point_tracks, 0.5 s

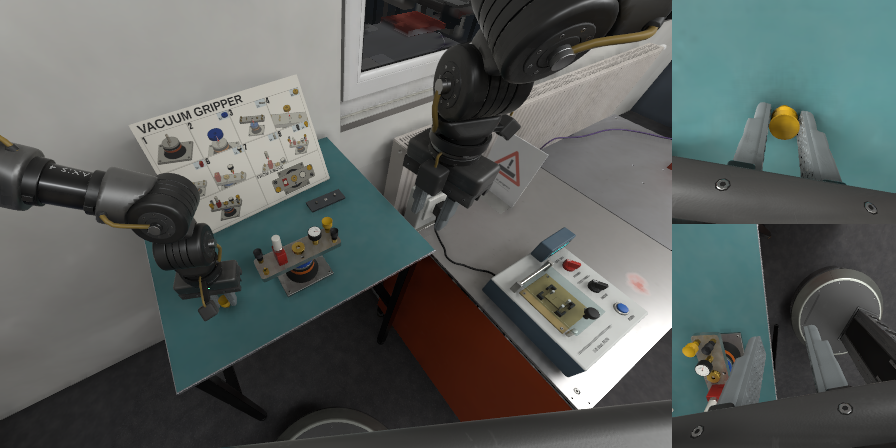R 149 -17 466, 0 63 78, 64 60 -48, 36. L -242 167 638, 0 63 78, -99 13 -10, 25. Base. Camera 623, 0 -63 -78
0: (452.6, 150.4, 0.373)
1: (415.4, 202.4, 0.480)
2: (443.2, 222.7, 0.453)
10: (204.1, 272.3, 0.544)
11: (213.0, 301.2, 0.635)
12: (234.0, 298.0, 0.640)
base: (0.000, 0.000, 0.000)

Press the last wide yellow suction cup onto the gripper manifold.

0: (452.7, 150.4, 0.373)
1: (415.4, 202.4, 0.480)
2: (443.3, 222.7, 0.453)
10: (203.4, 271.3, 0.541)
11: (213.7, 300.3, 0.633)
12: (232.4, 297.4, 0.637)
